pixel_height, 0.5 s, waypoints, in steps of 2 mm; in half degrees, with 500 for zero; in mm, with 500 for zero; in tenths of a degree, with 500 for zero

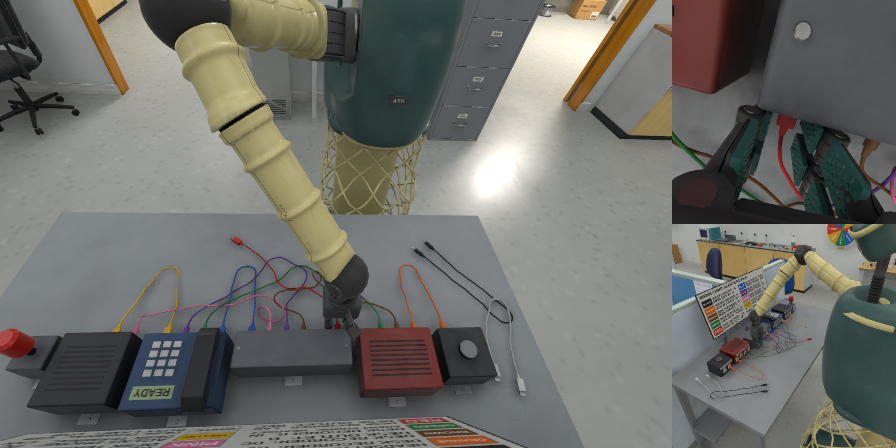R 48 730 293, 0 100 0, -100 0 -4, 27. Base. Camera 1593, 5 77 64, 100 -6 0

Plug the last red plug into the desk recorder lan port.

R336314443500503500500 B500500500
